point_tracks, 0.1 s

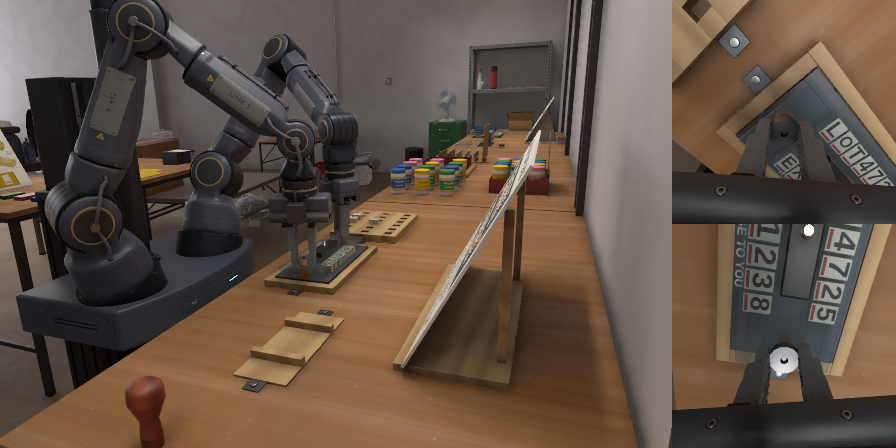R -62 63 951, 4 96 26, 99 0 -16, 23. L 13 12 1123, 3 97 26, 36 23 -90, 23. Base. Camera 361, -4 -96 -26
0: (298.8, 194.3, 0.919)
1: (291.7, 255.6, 0.954)
2: (313.8, 255.9, 0.947)
10: (338.9, 175.9, 1.092)
11: (344.2, 230.8, 1.103)
12: (337.1, 226.3, 1.142)
base: (0.000, 0.000, 0.000)

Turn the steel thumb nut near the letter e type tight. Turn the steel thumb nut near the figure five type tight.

0: (298.2, 194.8, 0.918)
1: (295.1, 254.9, 0.959)
2: (308.2, 257.8, 0.940)
10: (339.5, 176.0, 1.094)
11: (340.7, 230.5, 1.109)
12: (342.2, 226.6, 1.141)
